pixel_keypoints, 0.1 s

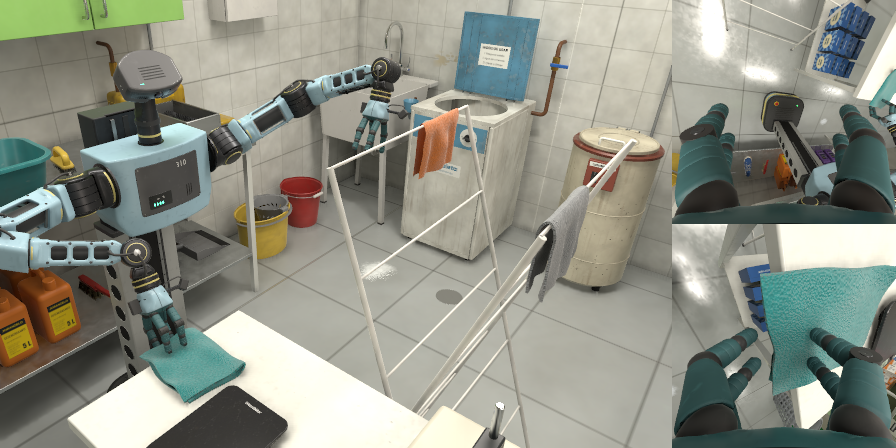R -381 273 1226, 33 94 10, 60 -13 -79, 54, tips 19 -35 131, 19 35 131, -19 35 131, -19 -35 131. L 97 -225 1565, -20 96 20, -39 11 -91, 112, tips 19 66 131, 19 -66 131, -19 -66 131, -19 66 131. Camera 1701, 2 -88 -48

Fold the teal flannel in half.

R314604504328675505340677501t500499500i500501500m500501500r500499500 L541323500
